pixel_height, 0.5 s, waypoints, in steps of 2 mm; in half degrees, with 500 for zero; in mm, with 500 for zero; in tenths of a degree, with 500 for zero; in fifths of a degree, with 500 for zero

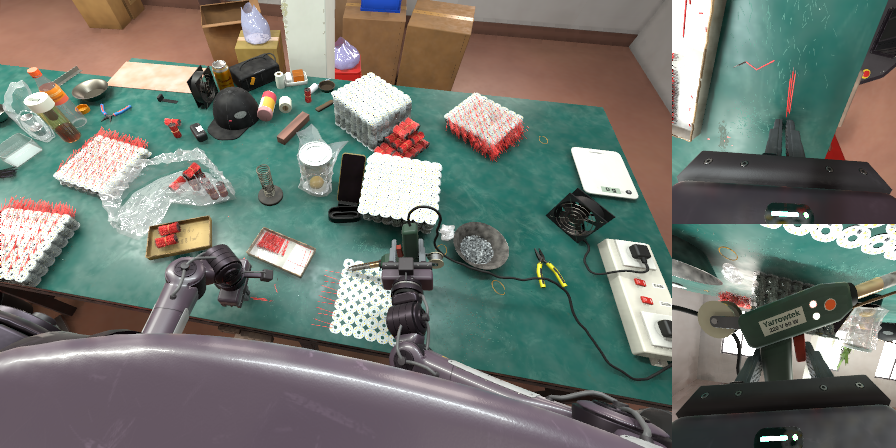R 180 672 356, 17 23 96, -96 26 11, 54. L -249 804 272, -1 100 1, -9 1 -100, 5. Base. Head 12 58. Camera 1567, 0 85 53, 100 0 0

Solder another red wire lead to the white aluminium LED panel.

R407244448500499500491 L251295379500500499503 B500500500 E500500
